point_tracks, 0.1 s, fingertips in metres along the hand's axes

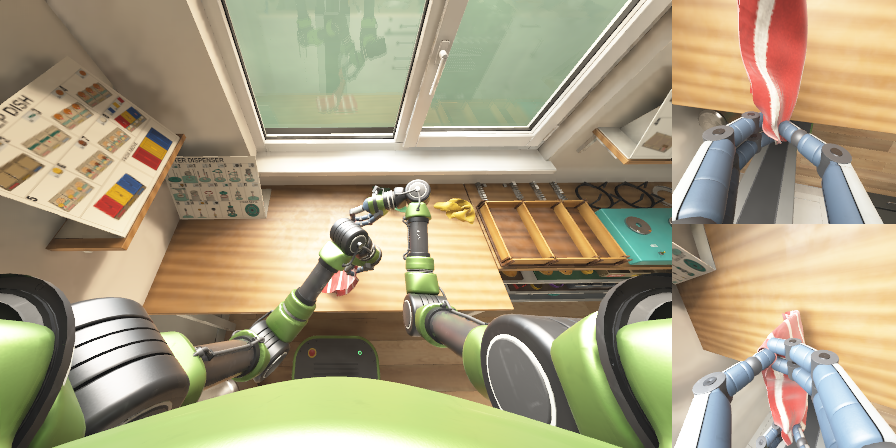R 79 -8 825, -50 45 74, 87 27 42, 0, tips 0 -17 142, 12 -9 142, -12 -8 142. L 70 154 748, -14 53 84, 99 8 12, 0, tips 0 3 145, 12 -15 147, -12 -14 147. Base. Head 0 58. Camera 1709, 0 -53 -85
0: (377.1, 204.2, 0.736)
1: (354.2, 220.2, 0.821)
2: (358.7, 221.7, 0.829)
3 thumb: (0.000, -0.017, 0.142)
4 index: (0.012, -0.009, 0.142)
5 middle: (-0.012, -0.008, 0.142)
10: (365.2, 254.4, 0.648)
11: (358.9, 269.3, 0.750)
12: (353.1, 269.0, 0.747)
13 thumb: (0.000, 0.003, 0.145)
14 index: (0.012, -0.015, 0.147)
15 middle: (-0.012, -0.014, 0.147)
base: (0.000, 0.000, 0.000)
head: (-0.001, 1.013)

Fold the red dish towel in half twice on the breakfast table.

0: (378.0, 204.5, 0.738)
1: (355.3, 220.6, 0.823)
2: (359.8, 222.0, 0.831)
3 thumb: (0.000, 0.001, 0.133)
4 index: (0.012, -0.022, 0.134)
5 middle: (-0.012, -0.021, 0.134)
10: (366.5, 254.8, 0.650)
11: (360.3, 269.5, 0.752)
12: (354.5, 269.2, 0.750)
13 thumb: (0.000, -0.026, 0.125)
14 index: (0.012, 0.009, 0.135)
15 middle: (-0.012, 0.013, 0.134)
